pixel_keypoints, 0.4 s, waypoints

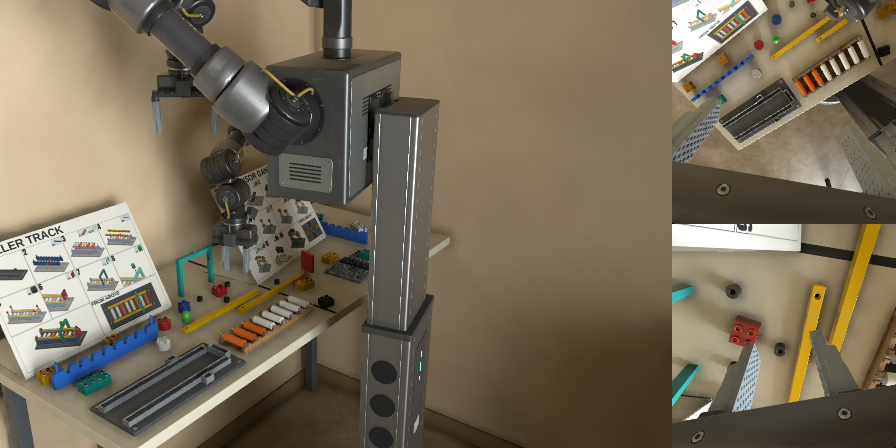R -271 116 1818, -2 93 37, 97 10 -21, 46. L -335 -216 1501, -2 93 36, 99 -3 13, 110. Base. Camera 855, 2 -93 -36

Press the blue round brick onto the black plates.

R346538461340596467359606456 L348275500 B500500500
